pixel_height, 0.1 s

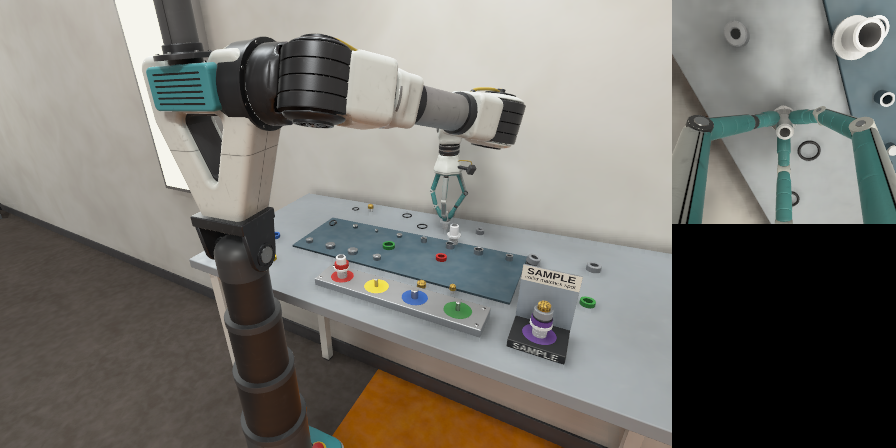R 311 514 1102, 0 100 0, -99 0 -11, 13, tips 0 -12 198, 11 6 199, -12 7 199. Base. Camera 561, -3 42 91, 100 8 0

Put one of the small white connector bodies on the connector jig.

R445208071500500500487t500509497i487493495m513493495
